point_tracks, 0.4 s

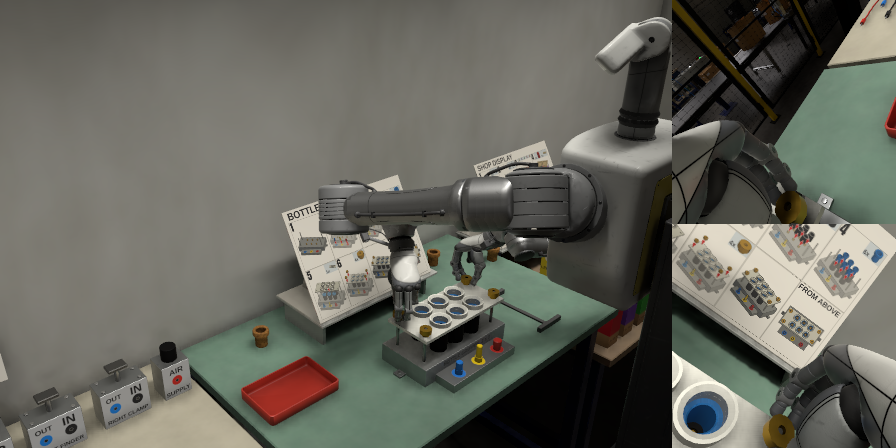R 354 145 1744, 1 91 42, -62 -32 71, 26, tips 15 29 134, 27 72 136, 6 70 135, -11 46 61. L 156 215 1593, 1 91 42, -15 -42 90, 26, tips 15 -29 134, 26 -73 135, 6 -71 135, -11 -47 60. Base. Camera 1016, -1 -91 -42
0: (469.7, 236.7, 1.694)
1: (472.8, 280.0, 1.727)
2: (459.7, 273.5, 1.760)
3: (0.015, 0.029, 0.134)
4: (0.027, 0.072, 0.136)
5: (0.006, 0.070, 0.135)
6: (-0.011, 0.046, 0.061)
10: (400.0, 267.4, 1.542)
11: (396.1, 305.2, 1.613)
12: (400.6, 315.3, 1.572)
13: (0.015, -0.029, 0.134)
14: (0.026, -0.073, 0.135)
15: (0.006, -0.071, 0.135)
16: (-0.011, -0.047, 0.060)
base: (0.000, 0.000, 0.000)

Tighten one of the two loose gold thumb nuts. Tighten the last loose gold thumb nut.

0: (469.6, 236.7, 1.693)
1: (475.7, 277.5, 1.739)
2: (456.2, 275.9, 1.748)
3: (0.015, 0.027, 0.134)
4: (0.026, 0.075, 0.136)
5: (0.006, 0.073, 0.135)
6: (-0.011, 0.046, 0.060)
10: (400.0, 267.7, 1.542)
11: (390.2, 306.8, 1.608)
12: (406.5, 314.3, 1.577)
13: (0.015, -0.028, 0.134)
14: (0.026, -0.074, 0.135)
15: (0.006, -0.074, 0.135)
16: (-0.011, -0.045, 0.065)
